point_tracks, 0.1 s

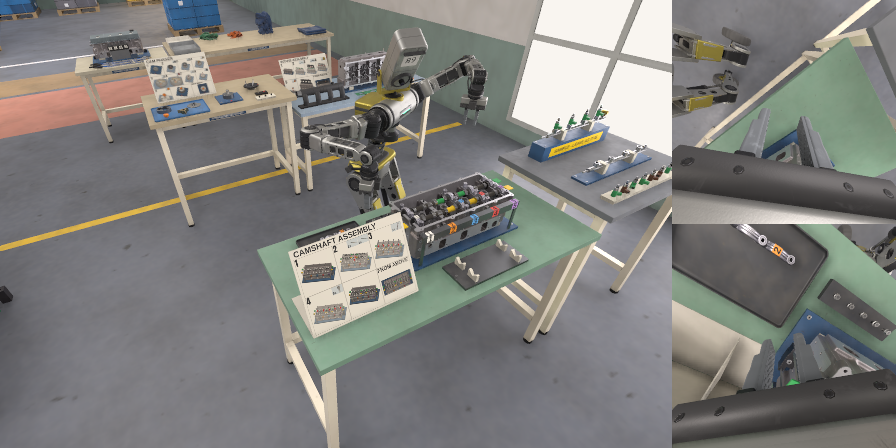R 125 -79 1460, 3 79 62, 31 -59 74, 24. L 634 -483 1785, 3 78 62, 91 24 -34, 34. Base. Camera 1042, -3 -78 -62
0: (368.0, 175.9, 1.385)
1: (365.8, 205.8, 1.443)
2: (368.6, 199.4, 1.476)
10: (473.8, 96.1, 1.710)
11: (474.5, 122.0, 1.775)
12: (462.8, 120.4, 1.794)
base: (0.000, 0.000, 0.000)

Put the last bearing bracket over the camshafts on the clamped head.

0: (354.5, 179.9, 1.411)
1: (354.5, 209.2, 1.468)
2: (354.5, 202.6, 1.503)
10: (473.9, 96.0, 1.710)
11: (474.6, 122.0, 1.775)
12: (462.9, 120.3, 1.793)
